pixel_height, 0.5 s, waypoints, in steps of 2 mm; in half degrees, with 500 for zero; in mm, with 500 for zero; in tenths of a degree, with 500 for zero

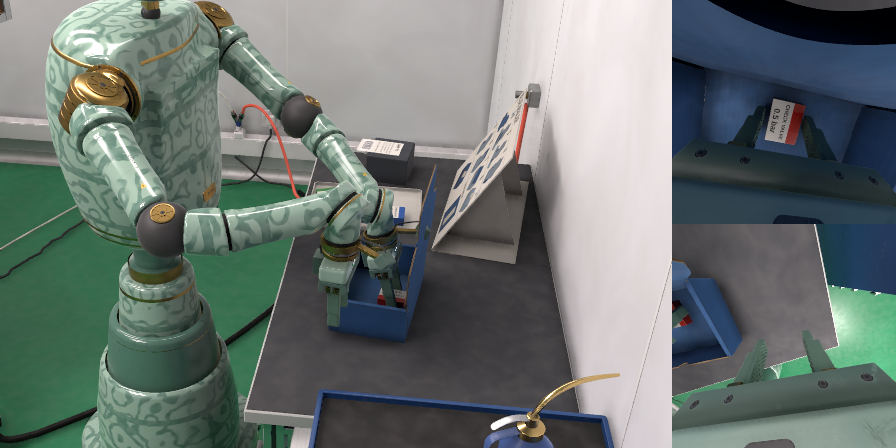R 29 909 1239, -1 100 1, -25 0 -97, 50. L 150 1036 1470, 24 97 -7, -24 -1 -97, 52. Base. Camera 1912, 1 51 86, 100 -3 0

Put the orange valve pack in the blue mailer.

R337308502 L393258476 B500500500
